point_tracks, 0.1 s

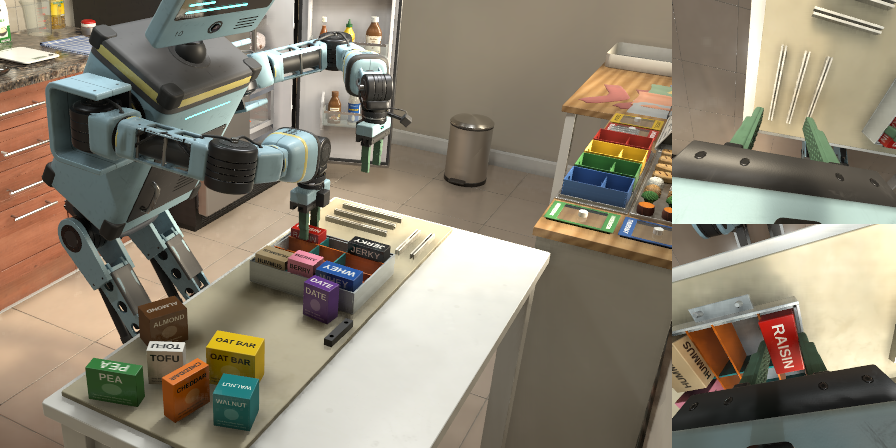R -64 17 1809, -4 90 44, 47 -37 80, 39. L 93 -160 1990, -5 90 43, -48 35 -80, 56. Base. Camera 876, 5 -90 -43
0: (309.8, 184.3, 1.757)
1: (302.2, 234.6, 1.786)
2: (314.4, 225.5, 1.833)
10: (373.2, 119.7, 1.938)
11: (363.6, 167.2, 1.959)
12: (376.2, 158.9, 2.020)
base: (0.000, 0.000, 0.000)

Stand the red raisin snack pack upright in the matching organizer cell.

0: (309.7, 184.3, 1.757)
1: (300.7, 235.7, 1.780)
2: (315.8, 224.4, 1.839)
